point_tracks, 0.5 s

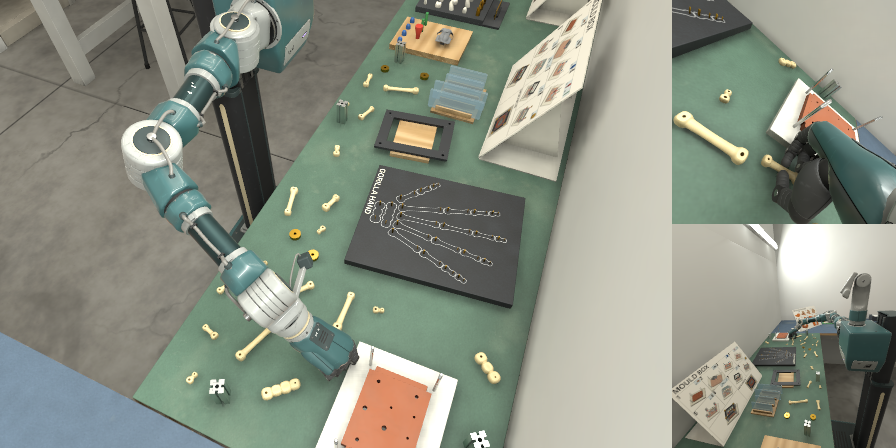R -6 254 900, 0 60 80, 93 30 -23, 0, tips 17 35 106, 19 55 107, 6 43 67, -10 41 60, -21 40 54. Base. Camera 877, -1 -60 -80
0: (331.3, 331.5, 0.804)
1: (326.9, 356.3, 0.903)
2: (336.7, 360.2, 0.898)
3: (0.017, 0.035, 0.106)
4: (0.019, 0.055, 0.107)
5: (0.006, 0.043, 0.067)
6: (-0.010, 0.041, 0.060)
7: (-0.021, 0.040, 0.054)
base: (0.000, 0.000, 0.000)

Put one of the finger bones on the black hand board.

0: (330.7, 325.3, 0.789)
1: (326.0, 351.2, 0.887)
2: (336.0, 355.2, 0.883)
3: (0.018, 0.039, 0.105)
4: (0.020, 0.052, 0.106)
5: (0.006, 0.044, 0.067)
6: (-0.011, 0.041, 0.059)
7: (-0.021, 0.041, 0.053)
